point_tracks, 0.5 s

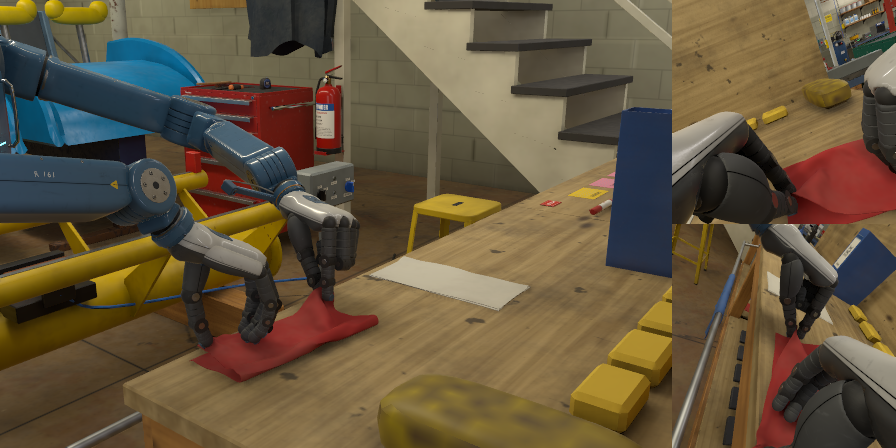R -163 165 1100, 3 95 30, 89 -17 43, 42, tips 21 23 177, 30 89 178, 6 85 178, -17 89 173, -39 92 155. L -20 114 1203, 11 98 -18, -74 20 64, 0, tips 18 -58 178, 24 -75 179, 9 -64 89, -15 -61 79, -31 -60 72. Camera 1345, -1 -96 -28
0: (225.2, 255.9, 1.064)
1: (212.4, 332.0, 1.087)
2: (250.0, 322.9, 1.113)
3: (0.021, 0.023, 0.177)
4: (0.030, 0.089, 0.178)
5: (0.006, 0.085, 0.178)
6: (-0.017, 0.089, 0.173)
7: (-0.039, 0.092, 0.155)
10: (315.8, 221.3, 1.224)
11: (319.2, 290.0, 1.209)
12: (327.7, 288.4, 1.197)
13: (0.018, -0.058, 0.178)
14: (0.024, -0.075, 0.179)
15: (0.009, -0.064, 0.089)
16: (-0.015, -0.061, 0.079)
17: (-0.031, -0.060, 0.072)

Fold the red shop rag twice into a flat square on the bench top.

0: (229.6, 258.9, 1.068)
1: (225.9, 332.7, 1.096)
2: (248.2, 326.8, 1.112)
3: (0.021, 0.029, 0.177)
4: (0.030, 0.077, 0.178)
5: (0.006, 0.073, 0.178)
6: (-0.018, 0.079, 0.173)
7: (-0.039, 0.082, 0.155)
10: (316.0, 221.4, 1.224)
11: (319.4, 290.2, 1.209)
12: (327.8, 288.6, 1.197)
13: (0.023, -0.083, 0.169)
14: (0.027, -0.054, 0.171)
15: (0.009, -0.064, 0.090)
17: (-0.031, -0.059, 0.073)
